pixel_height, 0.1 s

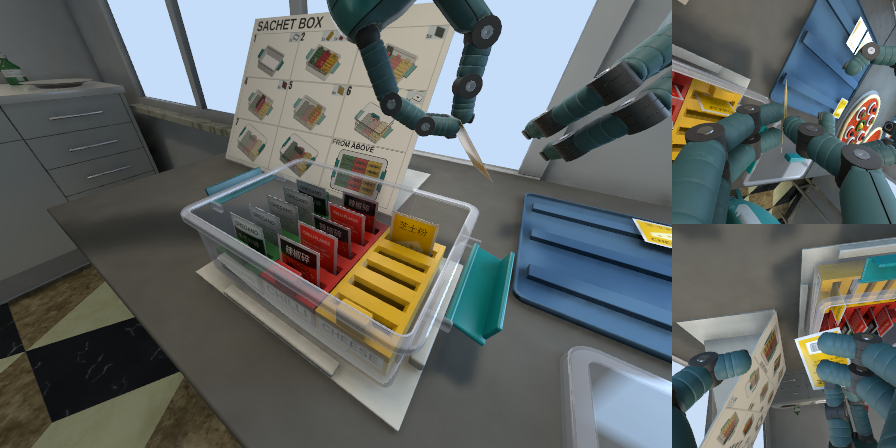R 186 67 230, -54 78 32, -59 -8 -80, 47, tips 0 -32 130, 12 31 132, -12 31 132. L 101 44 230, 59 79 -15, 80 -60 -5, 0, tips 0 7 145, 12 -8 146, -12 -8 146. Base. Head 15 35. Camera 210, 0 58 81, 100 0 0

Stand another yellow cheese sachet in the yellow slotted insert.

R564155126487527496491t500504498i500497499m500496499 L446115166494473519501t500492496i500507497m500507497 B500500500 E500499
